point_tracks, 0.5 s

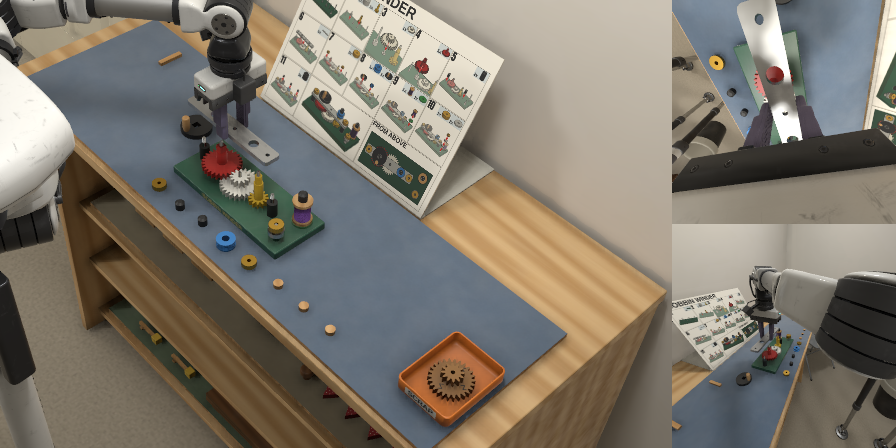R -170 -162 1678, -5 69 72, 73 -47 49, 31. Base. Camera 1235, 5 -69 -72
0: (229.3, 65.8, 1.591)
1: (219.0, 130.9, 1.665)
2: (243.5, 117.8, 1.691)
base: (0.000, 0.000, 0.000)

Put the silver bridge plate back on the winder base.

0: (235.1, 83.4, 1.577)
1: (225.9, 147.6, 1.652)
2: (247.7, 135.7, 1.674)
